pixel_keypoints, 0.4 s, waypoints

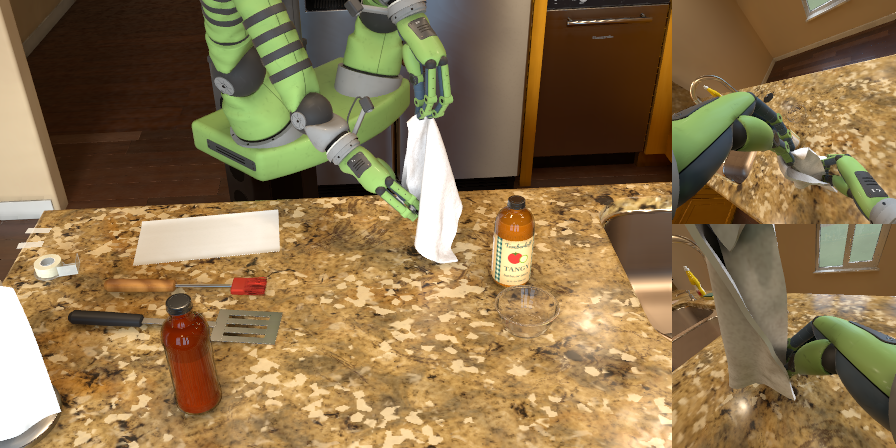R 141 -32 1445, 68 55 49, 21 50 -84, 0, tips 15 32 146, 23 47 145, 6 48 144. L 143 -189 1320, 6 83 56, -56 -43 70, 2, tips 13 -32 146, 23 -47 143, 6 -50 144. Camera 878, -6 -83 -56

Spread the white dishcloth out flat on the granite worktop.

R554413450587482453591486456t501516499i497490495m500494497 L595215503591315502597321505t503485499i499506498m500505497
